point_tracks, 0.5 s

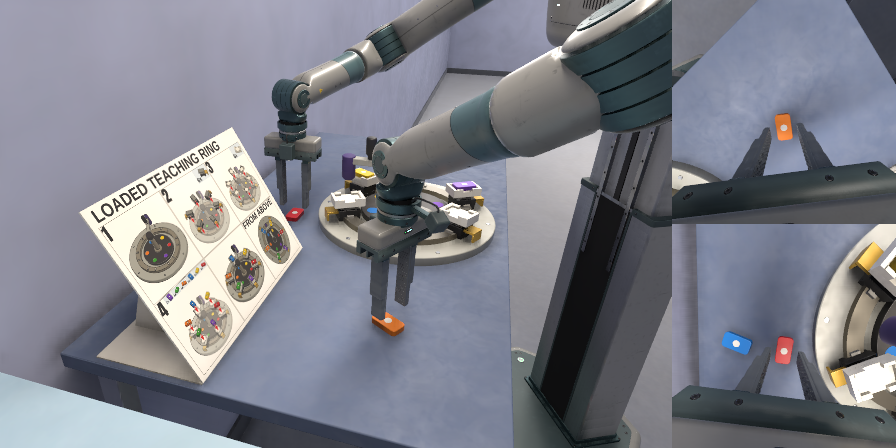R -104 -58 1194, -2 89 46, 95 15 -26, 48. L 93 136 817, -1 89 46, -74 30 -60, 48. Base. Camera 546, 1 -89 -46
0: (292.2, 154.1, 1.139)
1: (280.9, 198.0, 1.203)
2: (306.2, 201.8, 1.185)
10: (394.2, 241.8, 0.761)
11: (375.6, 311.0, 0.796)
12: (402.4, 295.0, 0.837)
base: (0.000, 0.000, 0.000)

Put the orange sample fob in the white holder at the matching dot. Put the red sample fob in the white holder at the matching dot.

0: (292.0, 154.0, 1.140)
1: (280.8, 197.9, 1.204)
2: (306.0, 201.7, 1.186)
10: (393.7, 242.4, 0.763)
11: (374.8, 311.3, 0.798)
12: (401.6, 295.4, 0.839)
